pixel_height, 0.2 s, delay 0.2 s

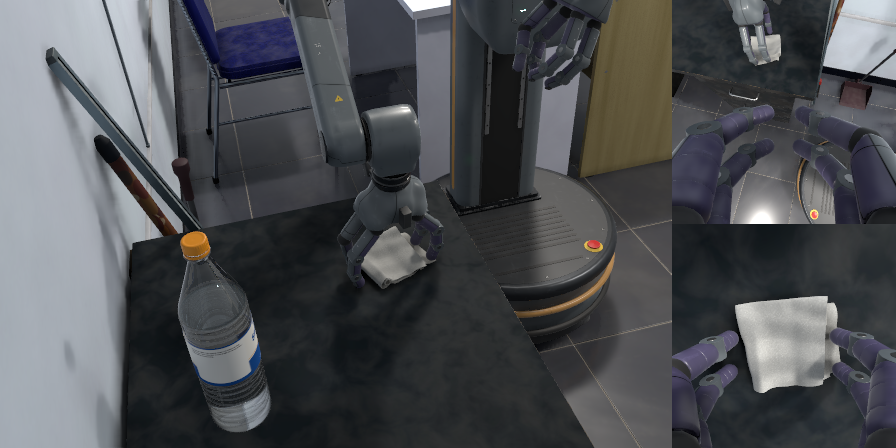R 15 797 911, -5 99 12, 92 0 40, 104, tips 22 -61 176, 22 62 176, -22 69 175, -22 -68 175. L 292 577 1119, -53 81 -23, -40 0 92, 23, tips 22 21 176, 22 -21 176, -22 -21 176, -22 21 176. Camera 817, -6 62 79, 100 10 0

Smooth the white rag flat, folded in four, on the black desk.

R389257019500500500500t500500500i500500500m500492501r500509502 L535070239500500500499t500500500i500500500m500500500r500500500
